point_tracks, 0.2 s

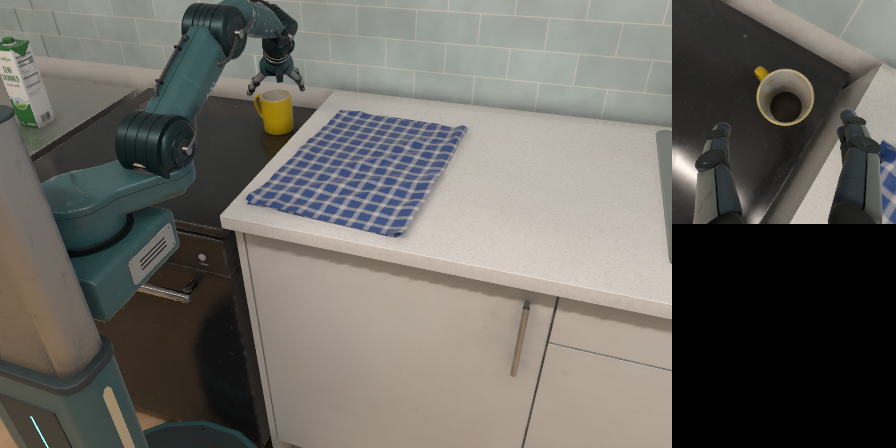R -145 -331 1443, -10 35 93, 97 -18 17, 106, tips 0 -63 122, 10 63 123, -10 63 123. Camera 699, -4 -81 -58
0: (275.6, 56.3, 1.331)
1: (249.3, 90.1, 1.432)
2: (300.5, 83.0, 1.454)
3: (0.000, -0.063, 0.122)
4: (0.010, 0.063, 0.123)
5: (-0.010, 0.063, 0.123)

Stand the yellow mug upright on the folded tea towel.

0: (276.3, 63.3, 1.356)
1: (250.4, 96.1, 1.457)
2: (300.7, 89.1, 1.478)
4: (0.010, 0.062, 0.123)
5: (-0.010, 0.062, 0.124)
